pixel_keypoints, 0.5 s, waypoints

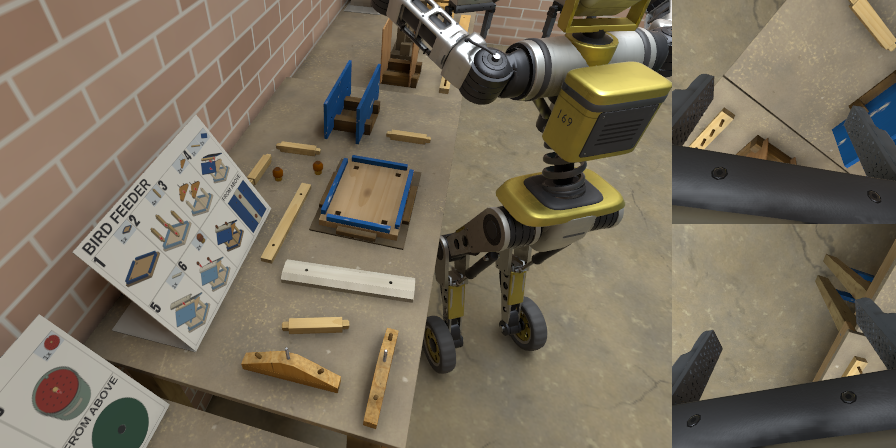R 629 -514 1184, 0 69 72, -97 18 -17, 110. L 363 -531 1214, 0 69 72, -97 18 -17, 107. Base. Camera 794, 0 -69 -72

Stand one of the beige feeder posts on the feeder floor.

R743152500 L605151474584223472604217478 B500500500
